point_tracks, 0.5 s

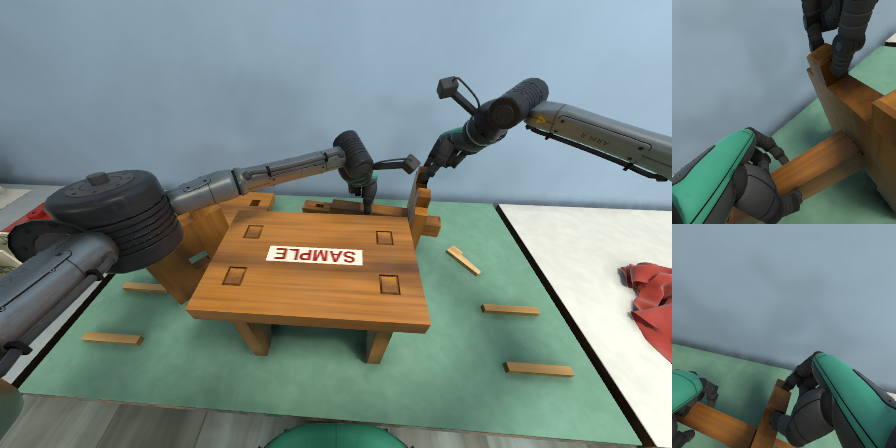R 213 -121 564, -38 66 64, 26 -59 76, 13, tips 15 28 124, 15 66 125, 7 45 62, -10 43 56, -22 42 51. L 84 -44 618, 9 75 66, -22 66 -72, 22, tips 17 -23 124, 18 -74 126, 7 -45 63, -10 -43 56, -22 -41 51. Base. Head 0 39. Camera 1330, 0 -71 -70
0: (461.5, 124.9, 0.487)
1: (425.0, 174.9, 0.551)
2: (424.5, 168.9, 0.577)
3: (0.015, 0.028, 0.124)
4: (0.015, 0.066, 0.125)
5: (0.007, 0.045, 0.062)
6: (-0.010, 0.043, 0.056)
7: (-0.022, 0.042, 0.051)
10: (367.4, 164.0, 0.539)
11: (366.4, 211.1, 0.603)
12: (368.3, 201.4, 0.633)
13: (0.017, -0.023, 0.124)
14: (0.018, -0.074, 0.126)
15: (0.007, -0.045, 0.063)
16: (-0.010, -0.043, 0.056)
17: (-0.022, -0.041, 0.051)
base: (0.000, 0.000, 0.000)
head: (0.000, 0.682)

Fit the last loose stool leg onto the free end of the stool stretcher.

0: (466.6, 128.0, 0.488)
1: (429.8, 176.6, 0.557)
2: (429.4, 173.0, 0.572)
3: (0.021, 0.063, 0.108)
4: (0.021, 0.034, 0.112)
7: (-0.021, 0.042, 0.051)
10: (367.0, 151.1, 0.518)
11: (364.9, 203.4, 0.576)
12: (368.3, 190.0, 0.618)
13: (0.015, -0.010, 0.124)
14: (0.016, -0.084, 0.126)
15: (0.007, -0.044, 0.074)
16: (-0.010, -0.039, 0.063)
17: (-0.021, -0.039, 0.056)
